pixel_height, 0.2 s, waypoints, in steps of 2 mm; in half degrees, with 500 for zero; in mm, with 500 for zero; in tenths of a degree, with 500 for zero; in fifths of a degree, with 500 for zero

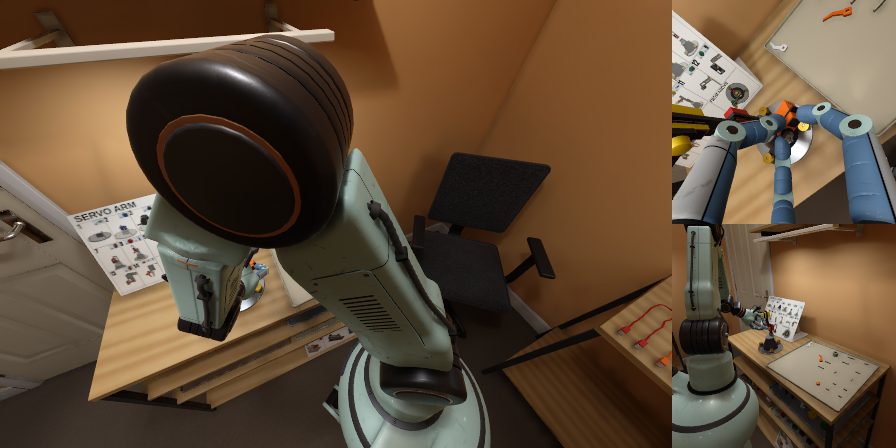R -244 545 324, -15 66 73, 53 68 -51, 20, tips 0 -6 145, 21 11 146, -21 11 146. Base. Head -48 48. Camera 1553, 0 74 67, 100 0 0

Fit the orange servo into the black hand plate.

R242278506512493488485t500503499i494498498m505497498 B500500500
